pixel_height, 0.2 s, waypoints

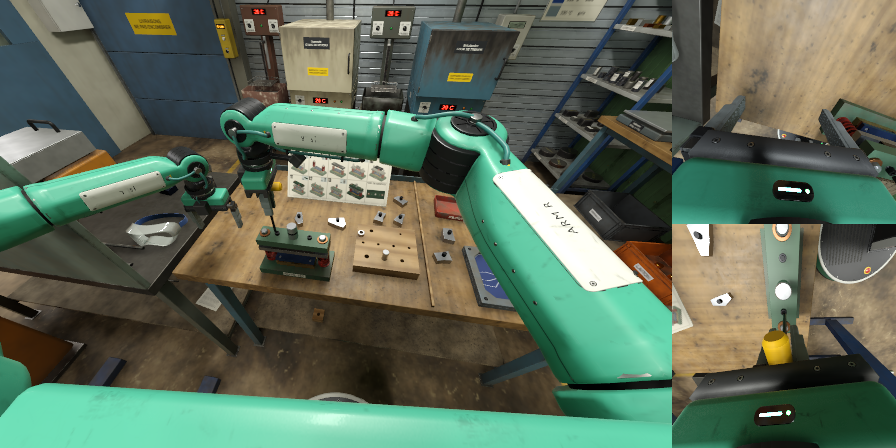R -167 378 424, -1 100 -1, 1 -1 -100, 19. L -359 501 485, 1 100 0, 100 -1 2, 110. Base. Head 3 46. Camera 617, 0 72 70, 100 0 0

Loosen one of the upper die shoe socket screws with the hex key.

R269206238500552500493 L219223115 B500500500 E500500
